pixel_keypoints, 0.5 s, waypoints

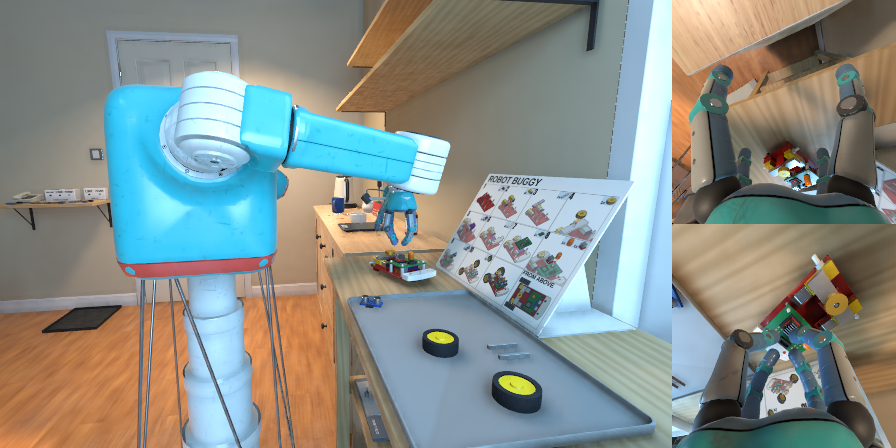R 163 41 891, 2 99 14, 88 -8 46, 19, tips 0 -16 123, 17 0 123, 0 17 123, -16 0 123. L 191 -1 1131, 1 99 17, 85 -10 52, 126, tips 0 73 123, 72 0 123, 0 -73 123, -72 0 123. Base. Camera 1111, -1 -98 -17

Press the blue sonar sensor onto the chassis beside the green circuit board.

R563451498553523493571519503t500483505i522500505m500516504r484500505 L558443500t500500499i500500500m500500500r500500500 B500500500
